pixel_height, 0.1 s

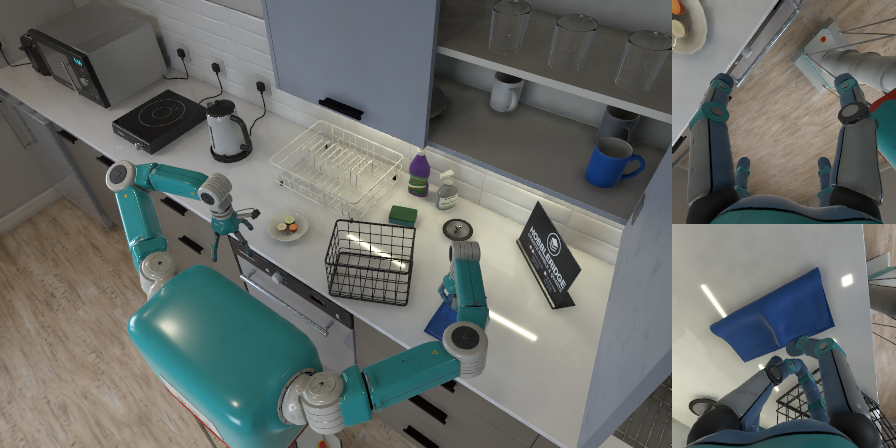R 269 1217 795, 1 100 0, -95 0 30, 0, tips 0 15 116, 13 0 119, 0 21 123, -11 0 119. L -373 1082 934, 0 100 0, 78 0 -62, 126, tips 0 73 123, 73 0 123, 0 -73 123, -73 0 123. Camera 1326, -5 74 67, 100 6 0

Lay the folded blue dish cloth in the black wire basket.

R454299109500500500502t500488506i506500476m500498470r493500472
